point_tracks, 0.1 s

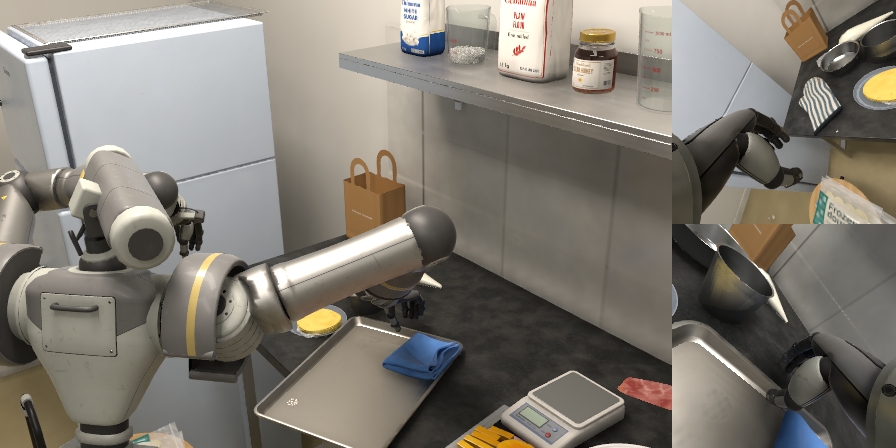R 143 208 1609, 22 84 49, 51 -53 68, 32, tips 13 18 104, 18 61 105, 3 62 105, -10 61 102, -23 62 92. L -301 56 1546, -2 90 44, -21 43 -88, 37, tips 12 -15 104, 18 -64 105, 3 -64 105, -11 -65 103, -23 -66 92. Camera 886, -5 -91 -41
0: (390.8, 274.2, 1.550)
1: (395.8, 326.8, 1.591)
2: (406.4, 312.0, 1.627)
3: (0.013, 0.018, 0.104)
4: (0.018, 0.061, 0.105)
5: (0.003, 0.062, 0.105)
6: (-0.010, 0.061, 0.102)
7: (-0.023, 0.062, 0.092)
10: (185.8, 197.4, 1.493)
11: (184.5, 256.6, 1.521)
12: (195.0, 244.0, 1.571)
13: (0.012, -0.015, 0.104)
14: (0.018, -0.064, 0.105)
15: (0.003, -0.064, 0.105)
16: (-0.011, -0.065, 0.103)
17: (-0.023, -0.066, 0.092)

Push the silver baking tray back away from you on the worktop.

0: (390.9, 280.2, 1.556)
1: (396.5, 331.5, 1.599)
2: (406.0, 318.3, 1.630)
3: (0.013, 0.022, 0.104)
4: (0.018, 0.057, 0.105)
5: (0.003, 0.058, 0.105)
6: (-0.010, 0.058, 0.102)
7: (-0.023, 0.060, 0.092)
10: (185.9, 197.4, 1.493)
11: (184.5, 256.6, 1.521)
12: (195.0, 243.9, 1.571)
17: (-0.023, -0.065, 0.092)
